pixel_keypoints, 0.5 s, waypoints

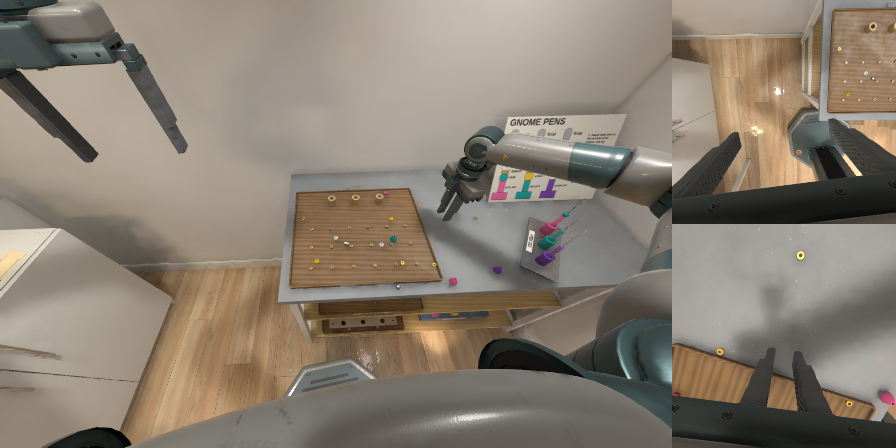R 364 -35 753, 0 62 79, 24 76 -60, 26. L -327 -124 362, 0 62 79, 98 -14 11, 128. Base. Camera 1458, 0 -62 -79

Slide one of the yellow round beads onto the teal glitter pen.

R563445549552476542557491544 L227253501346378500248392501 B500500500
